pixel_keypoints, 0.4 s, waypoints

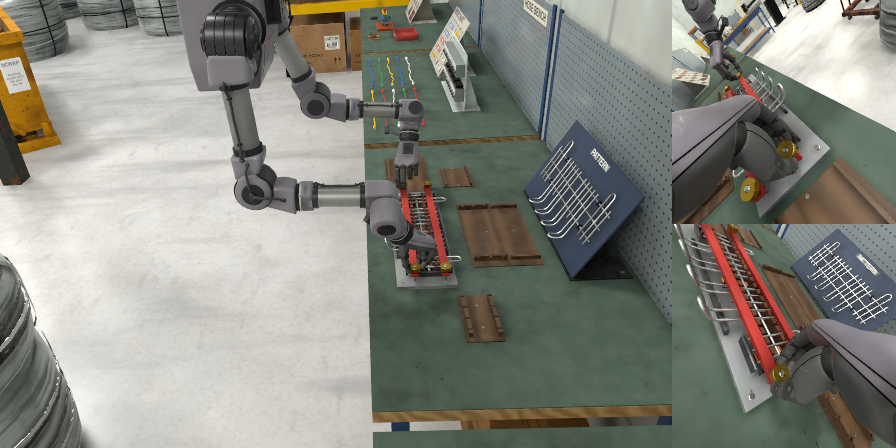R 205 109 1500, 6 85 53, 81 -35 46, 22, tips 15 29 124, 22 66 125, 5 66 125, -12 41 58, -27 38 54. L 219 -135 1896, 8 85 52, 25 -52 81, 23, tips 16 -28 124, 22 -66 125, 5 -65 125, -11 -40 60, -27 -38 54. Base. Camera 955, -7 -85 -52

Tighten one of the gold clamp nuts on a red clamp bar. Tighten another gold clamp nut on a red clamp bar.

R577502499572561505583559493t500502500i500500500m500499499r500500499l500500499 L565387498568434494563439503t500499499i500500500m500500500r500500500l500500499 B500500500
